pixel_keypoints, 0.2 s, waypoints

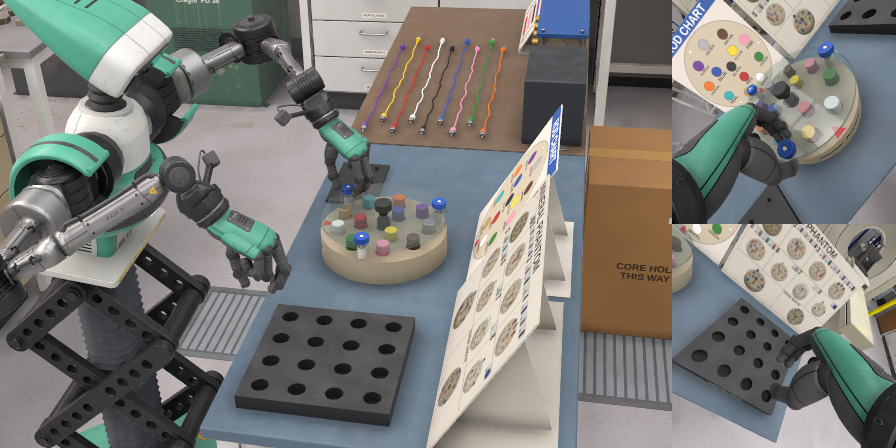R -122 91 1524, 5 86 51, 98 5 -19, 31, tips 15 24 124, 23 70 125, 6 70 125, -10 40 66, -22 39 59. L 23 -76 1956, 4 85 52, -82 -27 50, 32, tips 15 -23 124, 23 -70 125, 7 -70 125, -10 -40 65, -21 -39 59. Base. Camera 1039, -5 -85 -52

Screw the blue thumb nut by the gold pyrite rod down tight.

R416487500410582499437585500t500500500i500500500m500500500r500500500l500500500 L508364500500443494522444506t500500500i500500500m500500500r500500500l500500501 B500500500
